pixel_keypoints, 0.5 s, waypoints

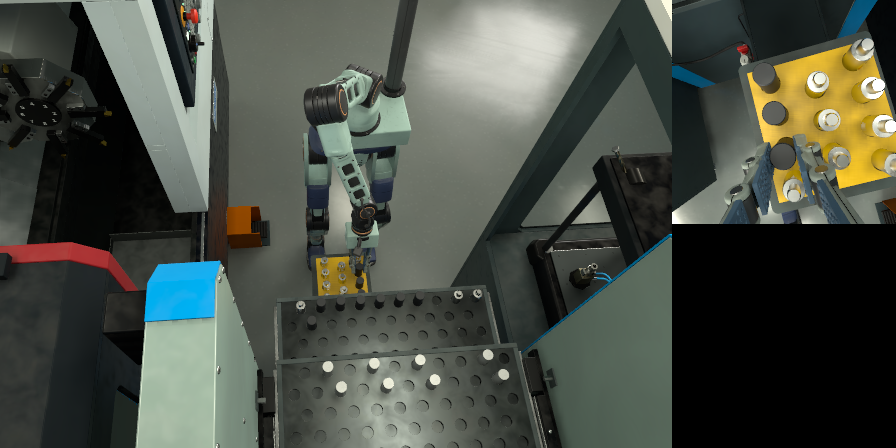R 74 135 1795, -2 68 73, -100 6 -7, 24. Base. Camera 1723, 4 -47 -88

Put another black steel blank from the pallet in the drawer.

R537507436540547439528548439 B500500500
